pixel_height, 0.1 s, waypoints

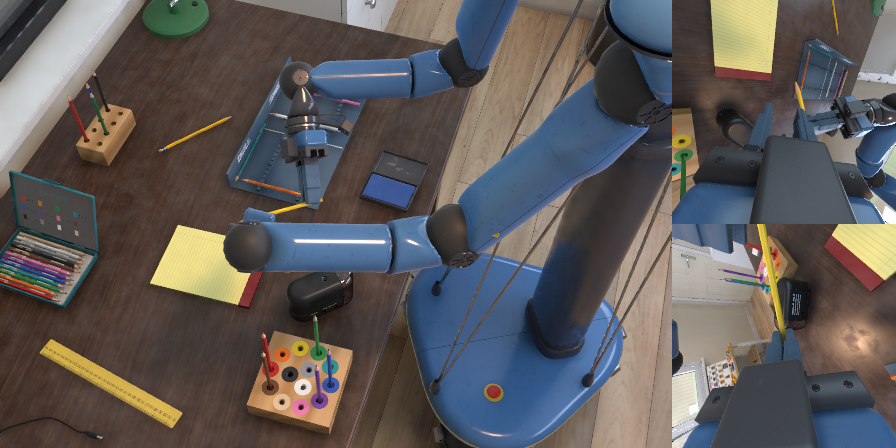R -75 1192 902, 9 56 -83, -49 75 45, 6. L -163 1146 788, -5 77 63, 26 -60 75, 32. Base. Camera 1357, -2 82 58, 100 2 0

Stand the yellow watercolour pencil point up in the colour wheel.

R304194144509481535494 L255225214514487471500 B501500501
